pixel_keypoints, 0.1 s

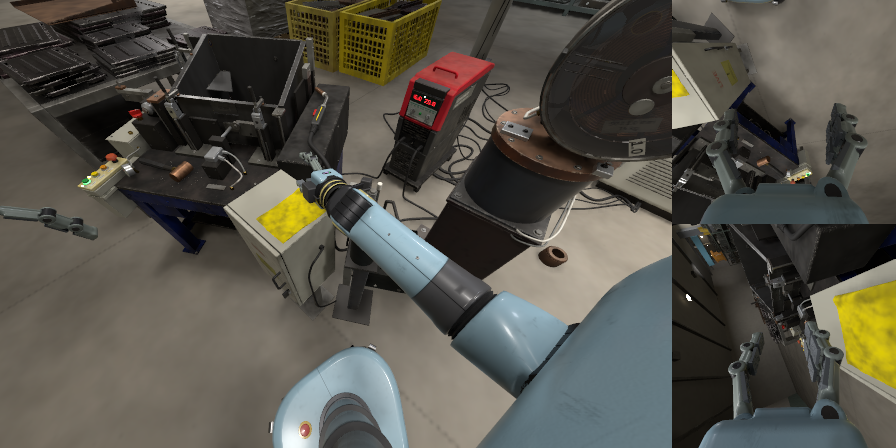R -76 -133 547, -47 -50 72, -2 83 56, 54. L -438 47 337, 0 58 82, -84 45 -32, 104. Camera 1336, 0 -58 -82

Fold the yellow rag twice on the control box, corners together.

R498443487474398508480447507 L115467499
